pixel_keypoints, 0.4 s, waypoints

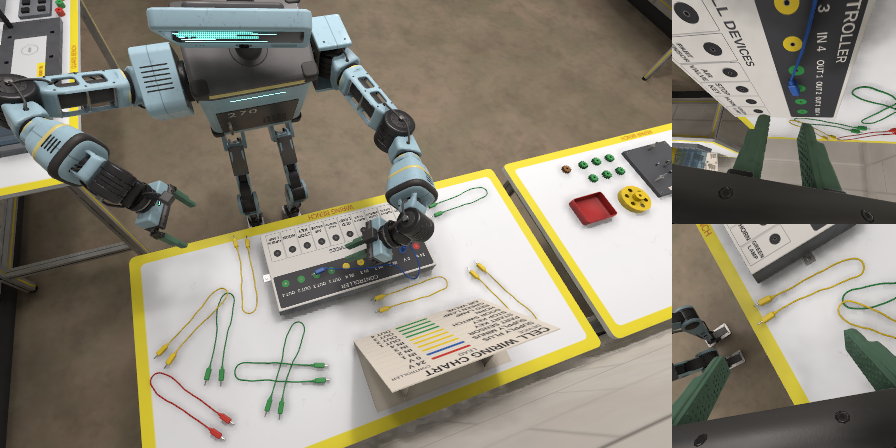R -392 -1 924, 41 42 81, 0 89 -46, 110. L 40 78 979, -73 36 58, -1 85 -53, 28. Base. Camera 1056, 7 -46 -88

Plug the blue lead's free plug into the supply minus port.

R312465500 L542535529507565518504541514 B500500500
